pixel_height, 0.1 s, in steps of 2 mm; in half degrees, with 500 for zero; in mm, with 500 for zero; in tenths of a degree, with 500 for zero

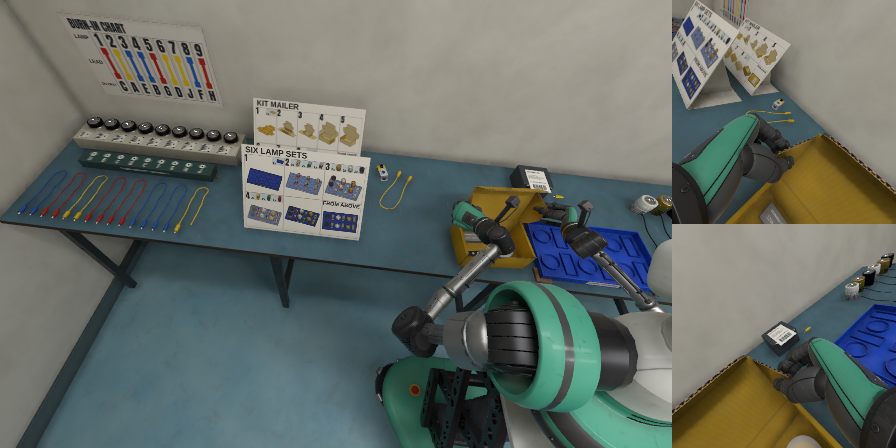R 708 771 626, -43 55 71, 87 4 50, 0, tips 18 41 124, 23 54 125, 5 52 125, -12 50 121, -27 49 109. L 470 771 632, 44 55 71, 86 -4 -51, 0, tips 16 -39 123, 21 -52 126, 5 -51 123, -12 -49 121, -27 -49 109. Base. Camera 1746, 4 82 58, 100 -5 0

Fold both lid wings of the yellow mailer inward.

R536208486499501500500t499528486i498487494m500489493r500498499l500500500 L469204487500499500501t501475488i498518492m500504498r500502499l500500500 B500500500
